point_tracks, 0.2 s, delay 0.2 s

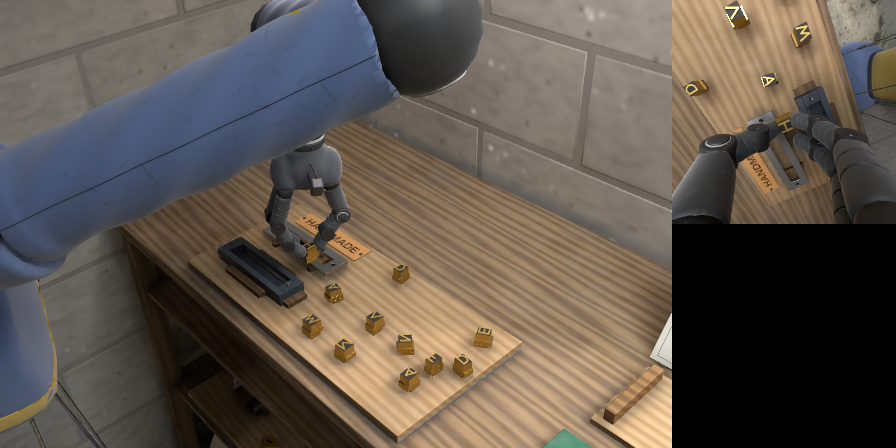R -44 26 1251, 2 84 54, -98 12 -15, 15, tips 0 -17 177, 15 18 179, -15 24 178. Camera 829, -6 -82 -57
0: (305.5, 175.0, 1.187)
1: (318.9, 237.8, 1.254)
2: (297.6, 240.4, 1.249)
3: (0.000, -0.017, 0.177)
4: (0.015, 0.018, 0.179)
5: (-0.015, 0.024, 0.178)

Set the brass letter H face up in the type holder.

0: (272.4, 186.9, 1.180)
1: (282.3, 250.2, 1.246)
2: (269.8, 251.9, 1.242)
3: (0.000, -0.012, 0.175)
4: (0.015, 0.010, 0.176)
